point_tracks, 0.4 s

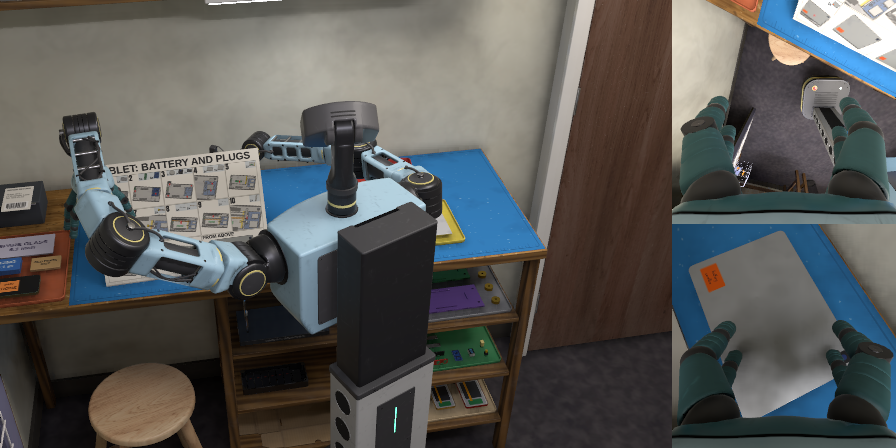R -350 -94 2398, -63 52 58, 25 -56 79, 100, tips 19 -58 131, 19 58 131, -19 58 131, -19 -58 131. L -515 -11 1833, 0 81 59, 82 -33 46, 112, tips 19 66 131, 19 -66 131, -19 -66 131, -19 66 131. Base. Camera 2227, 1 -81 -59
0: (235.6, 166.4, 2.329)
1: (204.2, 201.6, 2.351)
2: (219.6, 179.1, 2.445)
3: (0.019, -0.058, 0.131)
4: (0.019, 0.058, 0.131)
5: (-0.019, 0.058, 0.131)
6: (-0.019, -0.058, 0.131)
10: (89.4, 171.1, 1.763)
11: (127.0, 208.1, 1.863)
12: (69.3, 227.8, 1.803)
13: (0.019, 0.066, 0.131)
14: (0.019, -0.066, 0.131)
15: (-0.019, -0.066, 0.131)
16: (-0.019, 0.066, 0.131)
base: (0.000, 0.000, 0.000)

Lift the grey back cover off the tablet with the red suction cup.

0: (235.7, 169.3, 2.333)
1: (204.4, 204.2, 2.356)
2: (220.1, 181.5, 2.450)
10: (89.5, 171.1, 1.763)
11: (127.1, 208.1, 1.864)
12: (69.4, 227.8, 1.803)
